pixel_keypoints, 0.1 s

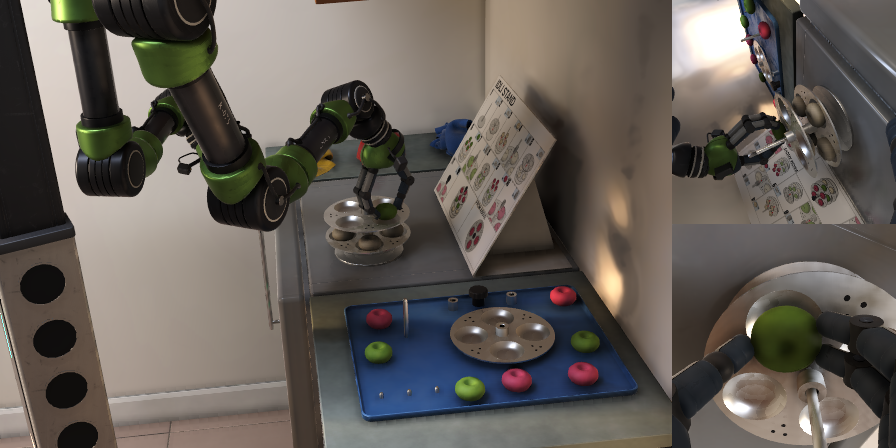R 97 -35 1807, 7 90 43, -87 26 -42, 37, tips 0 -27 145, 12 28 146, -12 27 146. L -193 -84 1902, 59 60 -54, 15 58 80, 126, tips 0 75 145, 12 -74 147, -12 -74 147. Base. Camera 1704, -7 -90 -42

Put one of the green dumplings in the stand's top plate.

R546391501558472500540480503t500504499i500496499m500496499 L376389500414469500398404500 B500500500
